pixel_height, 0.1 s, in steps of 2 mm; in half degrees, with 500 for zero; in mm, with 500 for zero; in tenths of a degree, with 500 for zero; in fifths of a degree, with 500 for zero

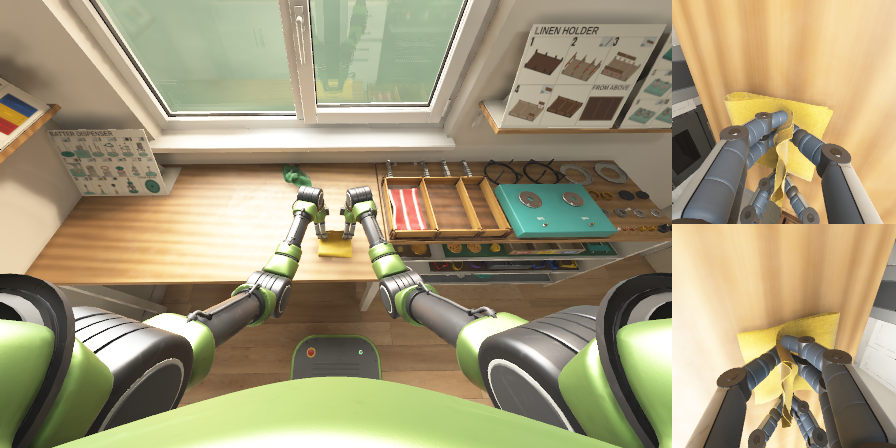R 46 835 463, -13 92 -37, 5 -37 -93, 0, tips 0 -5 146, 12 5 147, -12 5 148. L -54 836 463, 13 92 -38, 6 37 93, 0, tips 0 4 146, 12 -4 148, -12 -6 147. Base. Head 0 58. Camera 1651, 0 85 53, 100 0 0

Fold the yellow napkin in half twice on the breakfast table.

R346233408506500500500t500500494i500502497m500501495 L322233408506500500500t500500494i500498496m500498497 B500500500
